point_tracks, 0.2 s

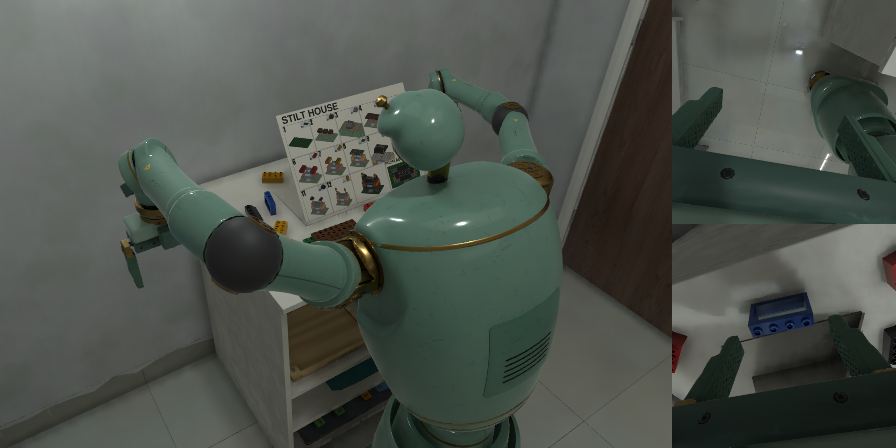R 258 -240 1730, -24 84 48, 50 53 -68, 82. L -293 77 990, -2 79 61, 83 -33 46, 110. Base. Camera 926, 2 -79 -61
0: (430.3, 109.9, 1.672)
1: (408.2, 139.1, 1.764)
2: (427.9, 153.4, 1.695)
10: (158.8, 212.2, 0.917)
11: (204.6, 253.2, 1.020)
12: (134.6, 280.0, 0.961)
base: (0.000, 0.000, 0.000)

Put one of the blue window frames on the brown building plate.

0: (428.4, 114.9, 1.681)
1: (406.7, 143.5, 1.775)
2: (426.0, 158.1, 1.706)
10: (158.9, 212.3, 0.917)
11: (204.7, 253.2, 1.020)
12: (134.7, 280.0, 0.961)
